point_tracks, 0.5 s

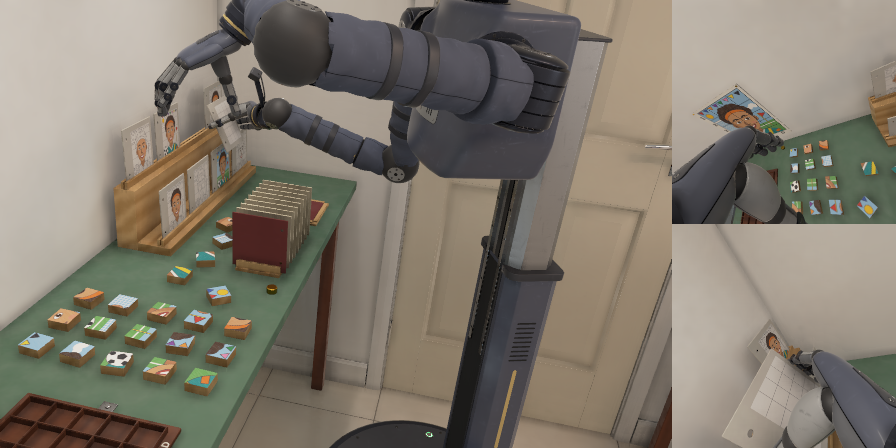R -297 -274 1634, -92 21 34, 23 -40 89, 96, tips 14 -21 119, 21 114 120, 4 111 123, -13 113 119, -28 104 102. L -228 -195 1052, -8 90 42, 98 1 17, 96, tips 15 12 123, 21 -106 124, 4 -106 125, -13 -107 122, -28 -104 102. Base. Camera 1470, 8 -90 -42
0: (261.6, 105.1, 1.593)
1: (212.1, 123.7, 1.582)
2: (229.8, 112.5, 1.685)
3: (0.014, -0.021, 0.119)
4: (0.021, 0.114, 0.120)
5: (0.004, 0.111, 0.123)
6: (-0.013, 0.113, 0.119)
7: (-0.028, 0.104, 0.102)
10: (198.6, 33.2, 1.002)
11: (234.4, 108.2, 1.062)
12: (163.7, 105.5, 1.042)
13: (0.015, 0.012, 0.123)
14: (0.021, -0.106, 0.124)
15: (0.004, -0.106, 0.125)
16: (-0.013, -0.107, 0.122)
17: (-0.028, -0.104, 0.102)
base: (0.000, 0.000, 0.000)

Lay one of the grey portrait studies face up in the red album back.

0: (274.5, 108.8, 1.586)
1: (234.3, 142.8, 1.588)
2: (250.4, 129.8, 1.690)
3: (0.013, -0.015, 0.120)
4: (0.021, 0.105, 0.123)
5: (0.004, 0.107, 0.123)
6: (-0.012, 0.108, 0.121)
7: (-0.028, 0.105, 0.102)
10: (198.7, 33.1, 1.001)
11: (234.4, 108.2, 1.062)
12: (163.7, 105.4, 1.042)
